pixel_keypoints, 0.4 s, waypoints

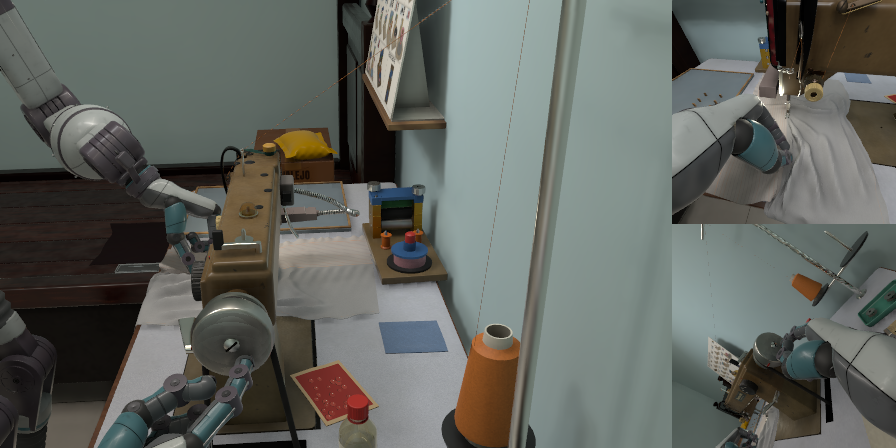R -162 164 648, 1 -49 87, 100 -2 -2, 0, tips 44 96 117, 42 128 152, 7 50 81. L -237 74 1124, 18 98 -7, -88 13 -46, 0, tips 22 -46 153, 25 -67 154, 9 -54 91. Base. Camera 547, -2 -91 -41

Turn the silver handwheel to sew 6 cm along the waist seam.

R284788480300659485324656487t500500500i494498501m500500500 L356464503361564503372562503t499501500i499497501m500500500 B500500501
